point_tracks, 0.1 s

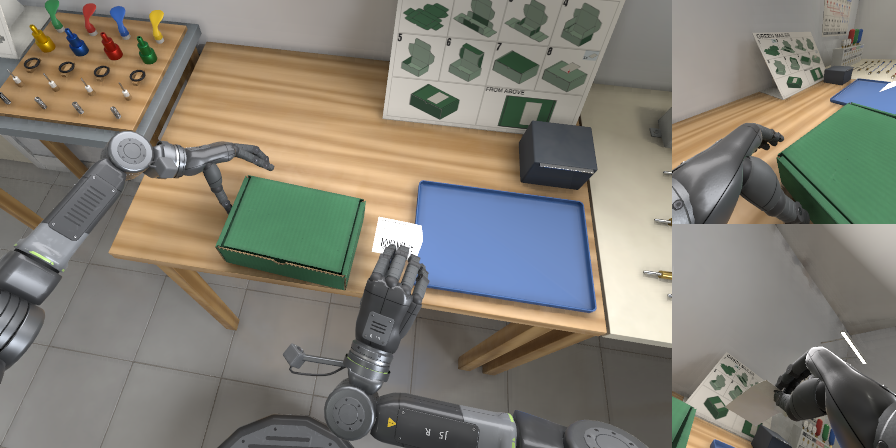R 89 46 612, 36 -66 66, 8 -68 -73, 0, tips 16 41 123, 22 50 125, 5 51 125, -12 47 120, -27 49 109. L -172 -73 802, 52 59 62, -59 77 -23, 96, tips 15 12 123, 21 -105 125, 4 -107 126, -13 -107 122, -28 -104 103. Base. Camera 1528, -1 -46 -89
0: (369.3, 318.6, 0.533)
1: (392.6, 257.8, 0.619)
2: (395.1, 249.5, 0.604)
3: (0.016, 0.041, 0.123)
4: (0.022, 0.050, 0.125)
5: (0.005, 0.051, 0.125)
6: (-0.012, 0.047, 0.120)
7: (-0.027, 0.049, 0.109)
10: (204.4, 142.7, 0.727)
11: (228.6, 208.2, 0.789)
12: (266.5, 164.3, 0.816)
13: (0.015, 0.012, 0.123)
14: (0.021, -0.105, 0.125)
15: (0.004, -0.107, 0.126)
16: (-0.013, -0.107, 0.122)
17: (-0.028, -0.104, 0.103)
base: (0.000, 0.000, 0.000)

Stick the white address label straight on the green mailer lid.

0: (341.1, 307.1, 0.541)
1: (369.5, 249.2, 0.626)
2: (371.3, 240.7, 0.612)
3: (0.019, 0.058, 0.116)
4: (0.020, 0.039, 0.120)
5: (0.005, 0.046, 0.122)
6: (-0.012, 0.046, 0.120)
10: (204.2, 142.8, 0.727)
11: (228.6, 208.2, 0.789)
12: (266.3, 164.3, 0.816)
13: (0.015, 0.013, 0.123)
14: (0.021, -0.106, 0.124)
17: (-0.028, -0.105, 0.102)
